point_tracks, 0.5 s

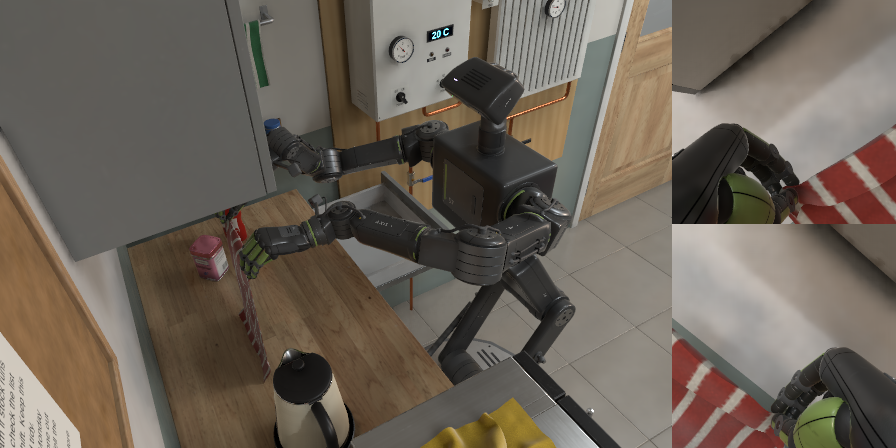R -260 -16 1259, -31 88 36, -77 -1 -64, 0, tips 15 46 122, 19 58 126, 4 55 124, -13 51 121, -27 53 109. L -182 92 1113, -59 74 31, 74 35 57, 0, tips 17 -46 121, 23 -59 125, 4 -54 124, -13 -52 122, -28 -54 109. Base. Camera 2002, -9 -78 -62
0: (238.9, 170.8, 1.216)
1: (230.5, 216.6, 1.266)
2: (223.0, 216.5, 1.253)
3: (0.015, 0.046, 0.122)
4: (0.019, 0.058, 0.126)
5: (0.004, 0.055, 0.124)
6: (-0.013, 0.051, 0.121)
7: (-0.027, 0.053, 0.109)
10: (281.1, 224.2, 1.076)
11: (253.5, 267.6, 1.119)
12: (245.6, 264.8, 1.107)
13: (0.017, -0.046, 0.121)
14: (0.023, -0.059, 0.125)
15: (0.004, -0.054, 0.124)
16: (-0.013, -0.052, 0.122)
17: (-0.028, -0.054, 0.109)
base: (0.000, 0.000, 0.000)

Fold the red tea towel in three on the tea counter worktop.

0: (257.9, 173.2, 1.244)
1: (249.2, 217.9, 1.294)
2: (242.0, 217.8, 1.281)
3: (0.019, 0.068, 0.110)
4: (0.019, 0.040, 0.118)
5: (0.005, 0.049, 0.121)
6: (-0.013, 0.052, 0.121)
10: (302.0, 225.4, 1.104)
11: (274.5, 267.7, 1.147)
12: (267.0, 265.0, 1.136)
13: (0.019, -0.067, 0.110)
14: (0.020, -0.042, 0.119)
15: (0.004, -0.050, 0.121)
